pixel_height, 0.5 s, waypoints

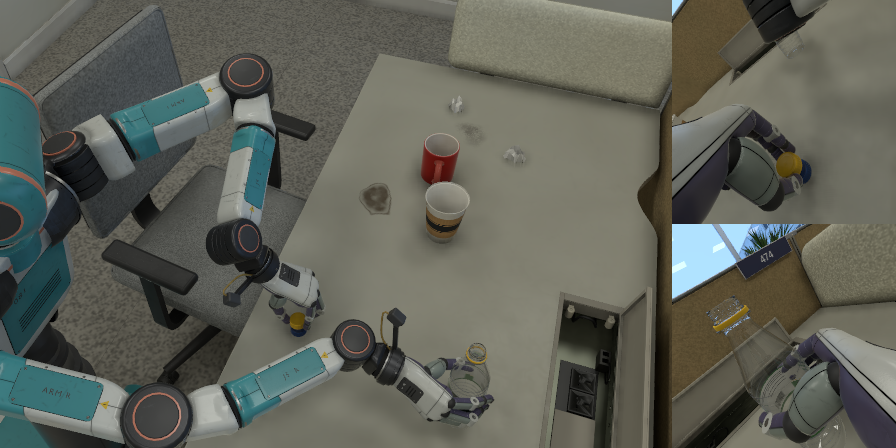R 245 1006 527, 89 34 29, 30 0 -95, 49, tips 15 12 123, 21 75 123, 4 77 122, -12 78 120, -28 76 108. L -56 1066 695, 0 100 0, -99 0 11, 23, tips 16 -27 122, 24 -65 123, 6 -66 123, -8 -29 64, -17 -31 56. Camera 1106, 1 75 66, 100 -1 0

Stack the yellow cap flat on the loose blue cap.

R476385099500500499485t498521495i500482497m500499499r500496499l501496501 L298321030500500500486t502478492i498512497m500510496r500500499l500500501
